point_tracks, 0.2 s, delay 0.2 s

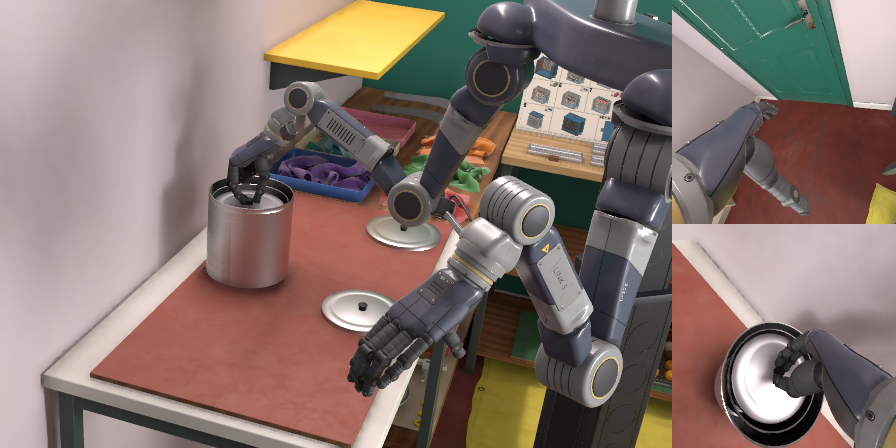R -178 -57 1819, -1 91 41, -100 -1 -1, 11, tips 15 33 125, 24 60 125, 7 59 126, -10 43 56, -22 42 51. L 89 179 1083, -9 90 42, 86 -14 49, 96, tips 15 29 113, 21 -123 113, 4 -123 114, -13 -124 111, -29 -119 91. Base. Camera 910, 9 -90 -42
0: (246.9, 140.6, 1.769)
1: (256.2, 195.7, 1.819)
2: (241.3, 195.6, 1.819)
3: (0.015, 0.033, 0.125)
4: (0.024, 0.060, 0.125)
5: (0.007, 0.059, 0.126)
6: (-0.010, 0.043, 0.056)
7: (-0.022, 0.042, 0.051)
10: (420.5, 283.7, 1.032)
11: (445.0, 358.4, 1.112)
12: (367.6, 379.3, 1.055)
13: (0.015, 0.029, 0.113)
14: (0.021, -0.123, 0.113)
15: (0.004, -0.123, 0.114)
16: (-0.013, -0.124, 0.111)
17: (-0.029, -0.119, 0.091)
base: (0.000, 0.000, 0.000)

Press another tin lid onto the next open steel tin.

0: (247.3, 139.8, 1.768)
1: (257.5, 195.1, 1.818)
2: (240.9, 194.9, 1.818)
3: (0.015, 0.032, 0.125)
4: (0.024, 0.062, 0.125)
5: (0.007, 0.062, 0.127)
6: (-0.011, 0.042, 0.056)
10: (420.7, 283.9, 1.032)
11: (445.1, 358.6, 1.111)
12: (367.8, 379.5, 1.055)
13: (0.014, 0.030, 0.113)
16: (-0.012, -0.123, 0.111)
17: (-0.029, -0.120, 0.089)
